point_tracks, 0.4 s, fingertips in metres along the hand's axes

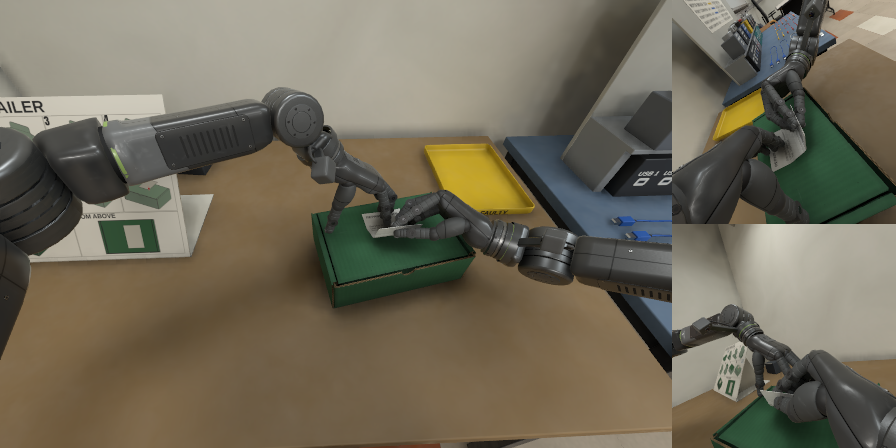R 107 5 495, -93 30 20, -25 -94 24, 0, tips 14 39 125, 23 50 126, 4 49 122, -12 47 121, -27 52 110. L 41 -4 537, -2 75 66, -96 17 -22, 93, tips 15 7 125, 21 -101 126, 5 -100 124, -13 -102 122, -28 -101 104. Base. Head 0 37. Camera 1263, 0 -69 -73
0: (473.4, 203.7, 0.471)
1: (401.1, 231.8, 0.492)
2: (397.5, 220.5, 0.497)
3 thumb: (0.014, 0.039, 0.125)
4 index: (0.023, 0.050, 0.126)
5 middle: (0.004, 0.049, 0.122)
6 ring: (-0.012, 0.047, 0.121)
7 little: (-0.027, 0.052, 0.110)
10: (363.1, 161.6, 0.458)
11: (327.6, 226.0, 0.525)
12: (386.5, 215.5, 0.549)
13 thumb: (0.015, 0.007, 0.125)
14 index: (0.021, -0.101, 0.126)
15 middle: (0.005, -0.100, 0.124)
16 ring: (-0.013, -0.102, 0.122)
17 little: (-0.028, -0.101, 0.104)
base: (0.000, 0.000, 0.000)
head: (0.001, 0.645)

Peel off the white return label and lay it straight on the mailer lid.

0: (472.7, 204.4, 0.473)
1: (400.8, 232.4, 0.494)
2: (397.2, 221.1, 0.498)
3 thumb: (0.017, 0.068, 0.112)
4 index: (0.019, 0.034, 0.118)
5 middle: (0.004, 0.048, 0.122)
6 ring: (-0.012, 0.044, 0.120)
7 little: (-0.036, 0.049, 0.109)
10: (363.2, 166.4, 0.465)
11: (326.7, 229.3, 0.530)
12: (385.2, 219.7, 0.557)
15 middle: (0.004, -0.102, 0.126)
16 ring: (-0.013, -0.101, 0.122)
17 little: (-0.028, -0.102, 0.104)
base: (0.000, 0.000, -0.001)
